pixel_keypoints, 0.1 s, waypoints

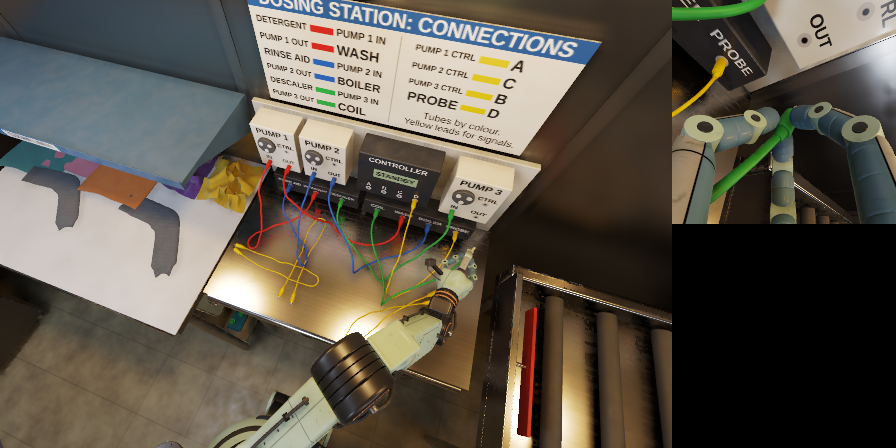R 376 94 909, 56 -62 55, 74 7 -67, 11, tips 0 -13 145, 13 7 145, -13 6 145. Base. Camera 1909, -2 -48 -88

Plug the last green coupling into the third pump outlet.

R625582491628535497635534505t500503499i494498497m506498497 B500500500
